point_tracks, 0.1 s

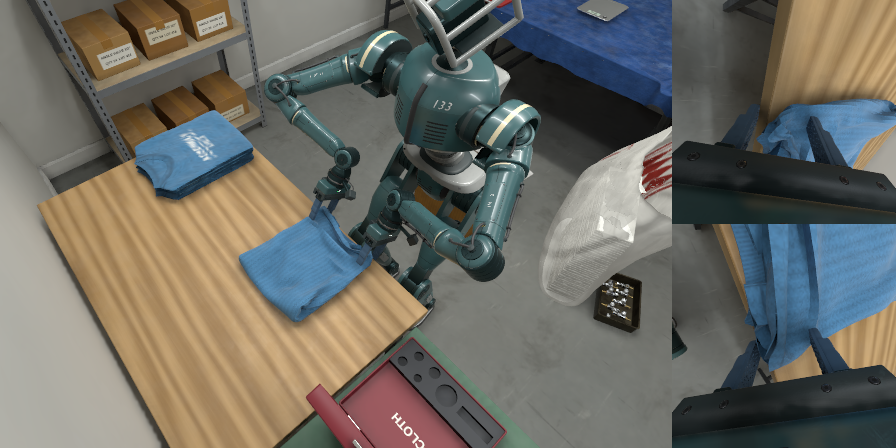R -49 -31 1352, -39 79 47, -66 12 -74, 63. L 95 101 1255, -40 78 48, -64 14 -75, 62. Base. Camera 1871, 0 -60 -80
0: (334.5, 181.8, 1.295)
1: (328.4, 211.9, 1.382)
2: (310.7, 214.5, 1.321)
10: (385.3, 225.4, 1.197)
11: (358.7, 259.9, 1.224)
12: (374.9, 254.4, 1.285)
base: (0.000, 0.000, 0.000)

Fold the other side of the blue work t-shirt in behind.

0: (334.5, 183.6, 1.301)
1: (328.4, 213.4, 1.389)
2: (310.8, 216.1, 1.327)
10: (385.0, 227.3, 1.204)
11: (358.6, 261.5, 1.231)
12: (374.7, 256.0, 1.292)
